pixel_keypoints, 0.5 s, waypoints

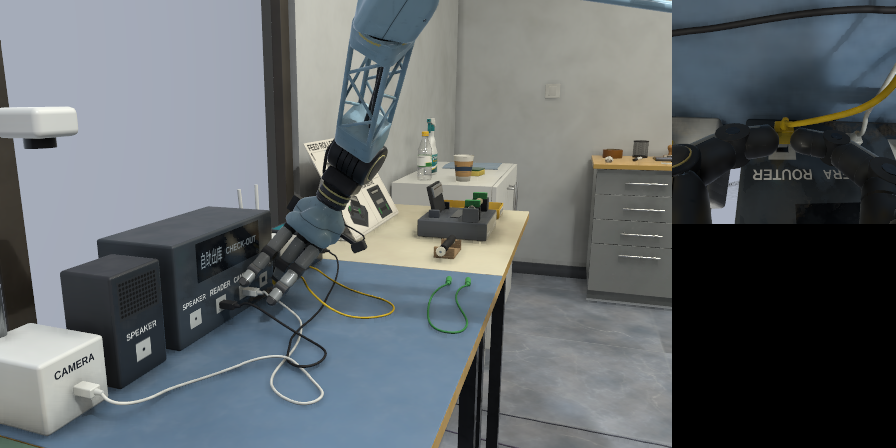R -99 103 1119, -50 82 30, -32 15 -94, 9, tips 0 -17 159, 30 125 156, 0 16 161, -30 118 163. Camera 382, -1 -98 -21

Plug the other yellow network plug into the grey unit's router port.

R475502501447576497443579505t500516489i500500500m500473482r500505495
